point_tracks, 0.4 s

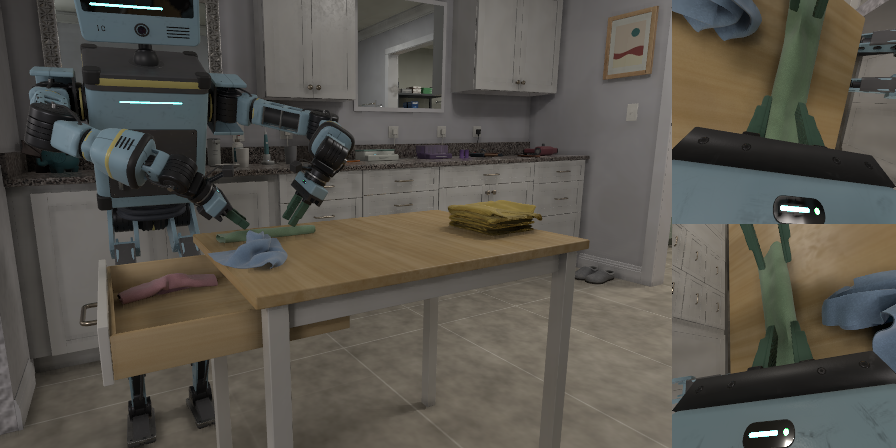R -244 -6 1171, 58 53 62, 45 44 -78, 20. L -124 -15 1231, -54 83 15, -45 -43 78, 34. Base. Camera 1017, -1 -98 -18
0: (206.2, 194.5, 1.097)
1: (239.0, 217.3, 1.187)
2: (243.3, 224.0, 1.156)
10: (312.8, 180.2, 1.214)
11: (285.9, 213.3, 1.252)
12: (293.1, 221.5, 1.210)
base: (0.000, 0.000, 0.000)

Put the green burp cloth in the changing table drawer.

0: (181.5, 178.9, 1.079)
1: (218.7, 203.8, 1.164)
2: (222.9, 208.8, 1.129)
10: (298.2, 169.5, 1.215)
11: (277.5, 206.8, 1.264)
12: (288.0, 214.9, 1.199)
